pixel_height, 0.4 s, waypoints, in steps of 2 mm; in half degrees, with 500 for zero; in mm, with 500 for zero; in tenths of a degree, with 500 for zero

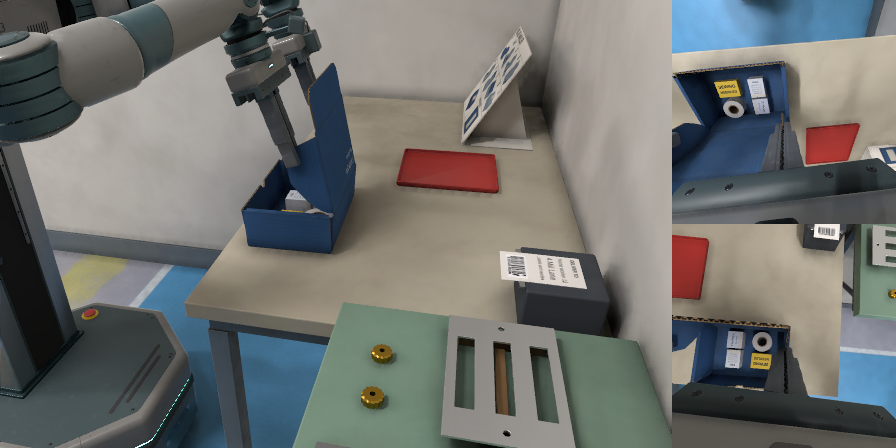R -76 358 845, 32 94 -7, -26 1 -96, 2. L -33 355 1049, 32 95 -6, 15 1 99, 2. Base. Camera 1313, 0 50 87, 100 1 0

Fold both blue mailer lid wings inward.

R290158476499501497501 L319117477499499496501 B500500500
